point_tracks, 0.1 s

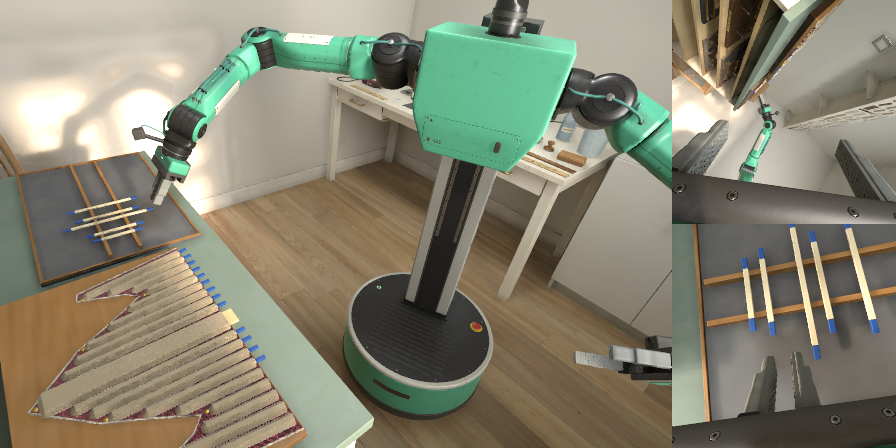R -459 -67 996, -47 85 23, -60 -50 62, 16. L 424 213 629, -98 -12 18, -12 -37 -92, 110. Base. Camera 628, 8 -81 -57
0: (172.8, 154.5, 0.968)
1: (157.5, 199.8, 0.984)
2: (153.0, 193.4, 1.007)
10: (682.3, 368.8, 0.608)
11: (620.0, 352.3, 0.570)
12: (579.6, 357.2, 0.689)
base: (0.000, 0.000, 0.000)

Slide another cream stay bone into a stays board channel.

0: (168.1, 153.2, 0.995)
1: (153.3, 197.3, 1.011)
2: (149.1, 191.0, 1.034)
10: (682.2, 368.9, 0.608)
11: (619.9, 352.3, 0.570)
12: (579.4, 357.1, 0.689)
